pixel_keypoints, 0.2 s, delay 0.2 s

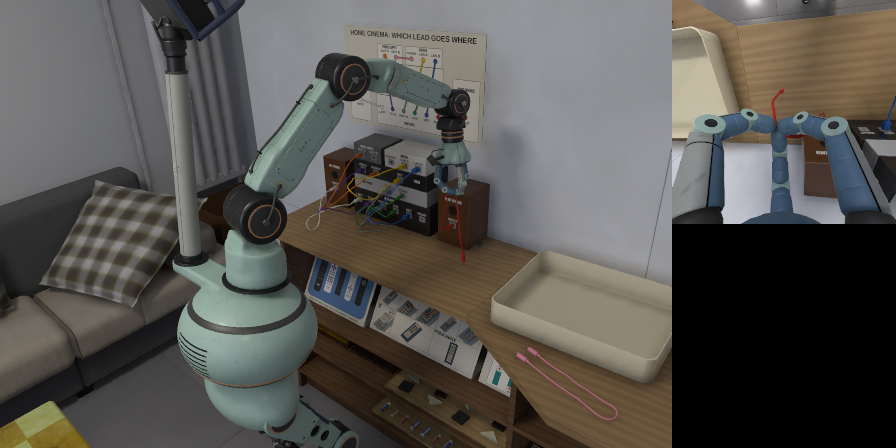R 331 -85 1589, 10 94 33, -20 -31 93, 5, tips 0 -19 133, 5 -2 134, -6 -3 134. Base. Camera 923, -7 -89 -45

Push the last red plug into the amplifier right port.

R615390500619456498614450502t500500500i486498491m514499491 B500500500
